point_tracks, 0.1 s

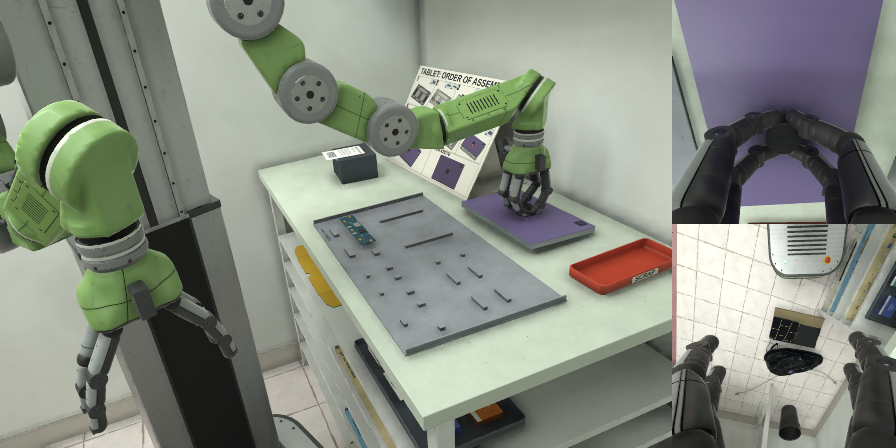R -192 164 540, 12 89 45, 77 -37 52, 126, tips 18 -74 147, 18 74 147, -18 74 147, -18 -74 147. L 415 -35 1085, 12 89 45, 94 -24 24, 1, tips 20 8 144, 18 -8 144, -18 -8 144, -18 9 144. Base. Camera 540, -12 -89 -45
0: (126.4, 280.9, 0.486)
1: (92.0, 409.1, 0.503)
2: (219.8, 339.3, 0.578)
3: (0.018, -0.074, 0.147)
4: (0.018, 0.074, 0.147)
5: (-0.018, 0.074, 0.147)
6: (-0.018, -0.074, 0.147)
10: (525.9, 155.6, 1.032)
11: (526.8, 206.1, 1.088)
12: (518.9, 208.3, 1.083)
13: (0.020, 0.008, 0.144)
14: (0.018, -0.008, 0.144)
15: (-0.018, -0.008, 0.144)
16: (-0.018, 0.009, 0.144)
base: (0.000, 0.000, 0.000)

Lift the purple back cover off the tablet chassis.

0: (126.0, 281.0, 0.486)
1: (91.8, 409.2, 0.503)
2: (219.7, 339.3, 0.578)
10: (525.2, 155.4, 1.029)
11: (526.5, 205.8, 1.085)
12: (518.8, 208.0, 1.080)
13: (0.019, -0.009, 0.135)
14: (0.018, 0.017, 0.129)
15: (-0.018, 0.016, 0.129)
16: (-0.018, -0.016, 0.129)
